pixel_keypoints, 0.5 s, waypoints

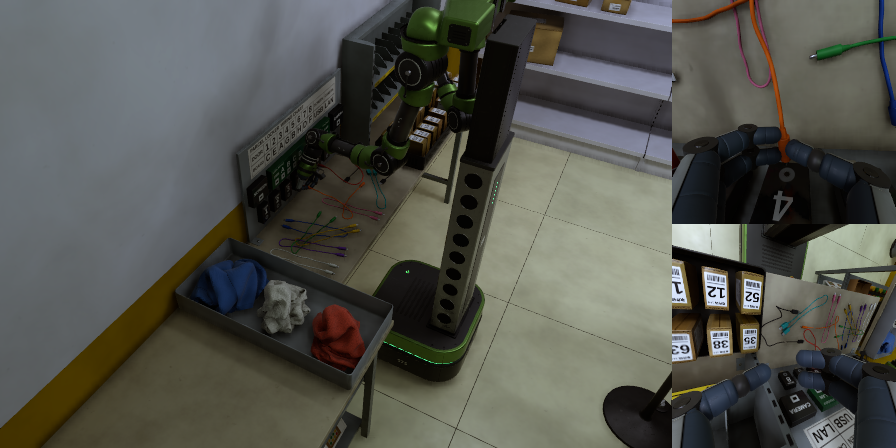R 314 -533 2360, -31 89 32, -20 27 -94, 24, tips 0 -21 129, 12 20 131, -12 20 131. L -115 -147 2283, 0 61 79, -63 62 -48, 3, tips 0 10 128, 12 -11 131, -12 -9 132. Base. Camera 1490, 1 -74 -67

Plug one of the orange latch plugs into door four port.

R583268500573310498573311503t500500500i500500500m500500500 L468413502468444503470443501t500494497i500508495m500508495 B500500500
